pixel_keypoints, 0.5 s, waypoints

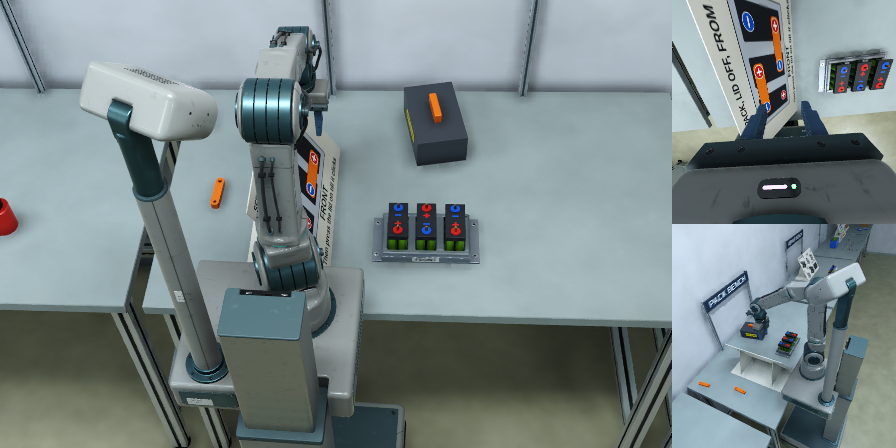R -65 -198 1857, 6 62 79, 99 3 -10, 49. Base. Camera 1660, -5 -62 -79

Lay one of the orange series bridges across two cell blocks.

R380263527375326526403327526 B500500500
